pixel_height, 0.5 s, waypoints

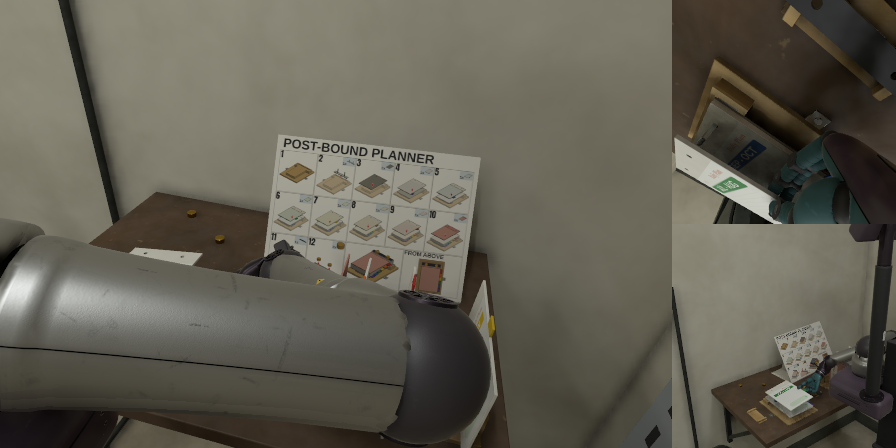R -248 504 545, -97 -6 24, -7 100 -3, 0, tips 14 40 125, 23 53 125, 7 54 125, -10 43 56, -22 42 51. Base. Camera 592, 4 53 84, 100 -7 0

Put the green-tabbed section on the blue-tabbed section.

R166295081500502500501t503525490i499493497m498487494r500499500l500500500 B500500500
